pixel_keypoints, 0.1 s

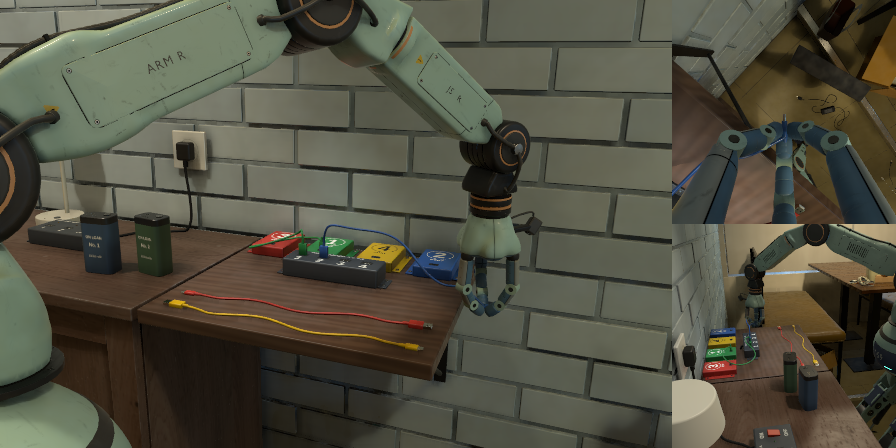R 230 126 900, 2 95 31, -5 31 -95, 3, tips 0 -9 147, 8 6 147, -8 5 146. Base. Camera 1159, 1 -97 -26

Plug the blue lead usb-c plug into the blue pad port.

R654491510647597504649605509t500504498i495496497m504498498
